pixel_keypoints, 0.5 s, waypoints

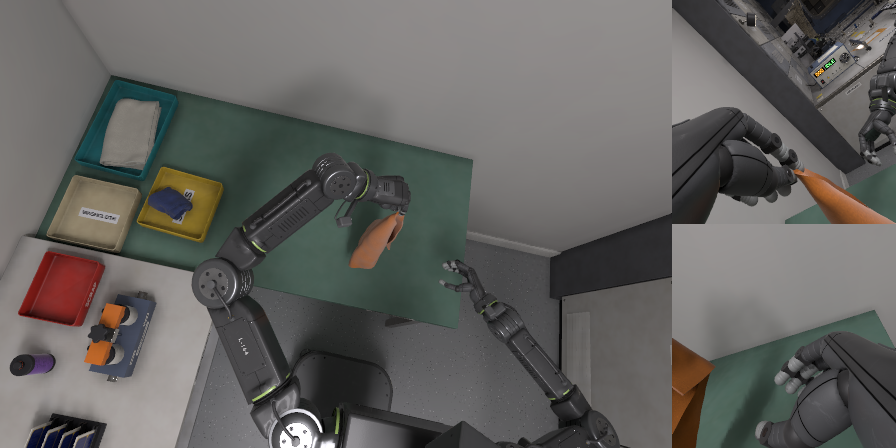R 305 139 1074, -92 -18 35, 30 -90 32, 35, tips 13 15 104, 18 63 105, 3 63 105, -11 64 103, -23 65 92. L 137 -33 845, 27 29 92, -96 8 26, 0, tips 12 -42 103, 21 -45 106, 3 -36 104, -11 -38 102, -23 -40 91. Base. Camera 1213, 11 -30 -95

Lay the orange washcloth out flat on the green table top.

R649586500603578502607557498t500504500i500496500m500495500r500495500l500496500 L556449499558477501570474500t503483492i495513495m501504498r500500500l500500500 B500500500
